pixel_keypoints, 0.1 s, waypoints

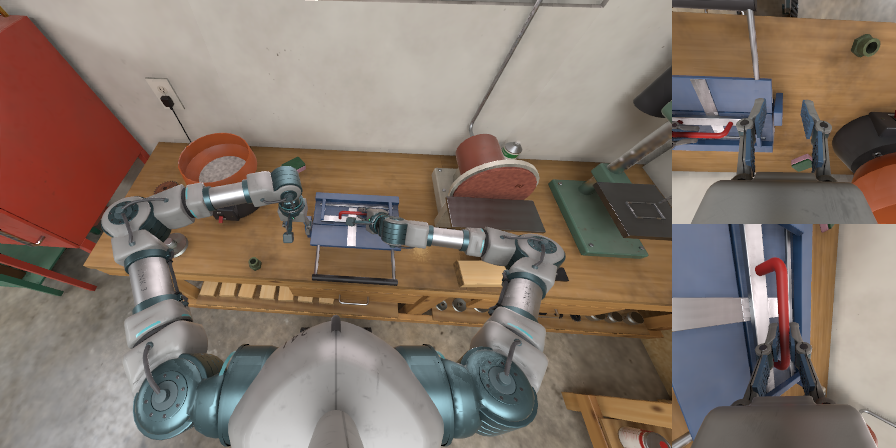R 94 -37 870, -30 -26 92, 5 -97 -26, 11. L -117 16 772, 0 50 86, -100 -6 4, 45. Camera 865, 0 -50 -86

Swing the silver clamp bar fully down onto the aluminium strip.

R540499511525491509525484513 L456474501452505501472507501
